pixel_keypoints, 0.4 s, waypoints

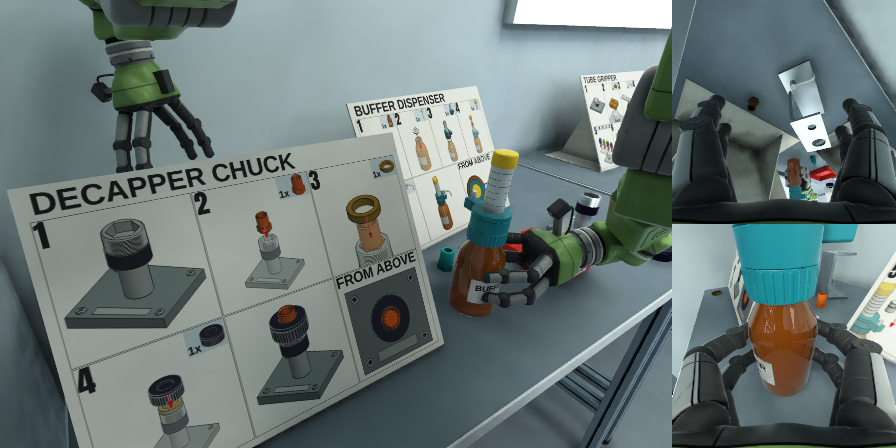R 219 72 604, -98 22 -4, -14 -46 88, 61, tips 18 -39 147, 18 38 146, -18 38 146, -18 -39 146. L -259 -93 621, 18 90 40, 31 -44 84, 126, tips 18 74 147, 18 -74 147, -18 -74 147, -18 74 146. Base. Camera 402, 3 -89 -46

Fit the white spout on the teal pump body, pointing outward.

R716542499651586510632551489t501525494i499462488m499462488r499538489 L308304509i500500500m500499499r500500500
